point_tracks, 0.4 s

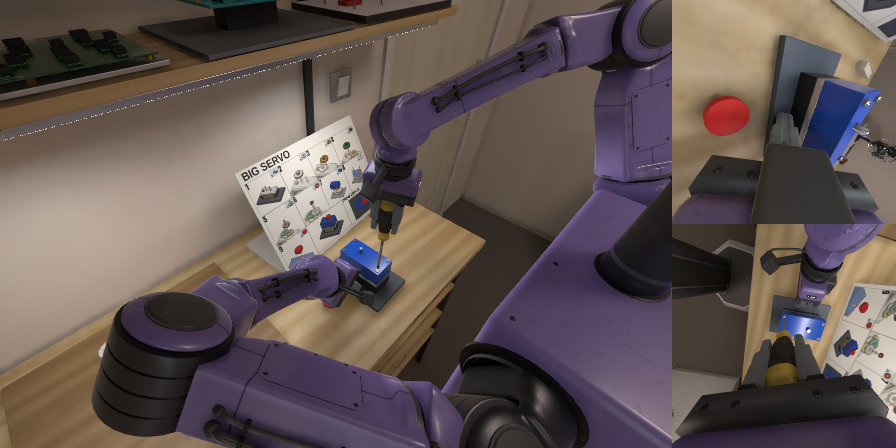R 98 -2 618, 0 73 68, -93 -25 26, 30. L 45 152 768, 42 24 87, 52 -85 -1, 0. Base. Camera 1523, 1 -73 -68
0: (392.0, 170.8, 0.536)
1: (396.7, 225.2, 0.611)
2: (372.0, 219.0, 0.624)
10: (332.3, 280.7, 0.663)
11: (355.2, 281.2, 0.768)
12: (351.0, 288.1, 0.768)
base: (0.000, 0.000, 0.000)

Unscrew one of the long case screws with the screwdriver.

0: (390.9, 176.2, 0.545)
1: (393.5, 227.1, 0.624)
2: (373.3, 224.8, 0.629)
10: (332.3, 281.5, 0.666)
11: (355.2, 282.1, 0.771)
12: (350.9, 289.1, 0.771)
